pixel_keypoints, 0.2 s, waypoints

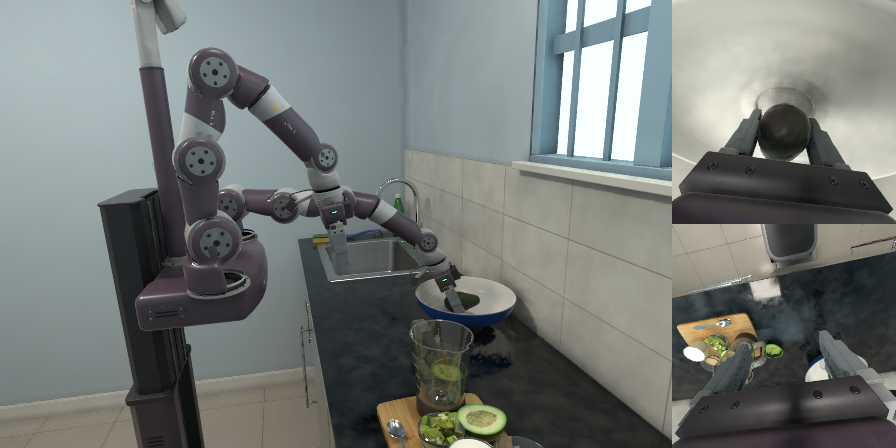R 9 66 965, 19 95 25, -14 -23 96, 94. L 366 244 1253, 45 88 17, 11 -24 97, 61. Camera 1513, -6 -97 -24

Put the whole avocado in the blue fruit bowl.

R493467500 L602571501616613497621628505
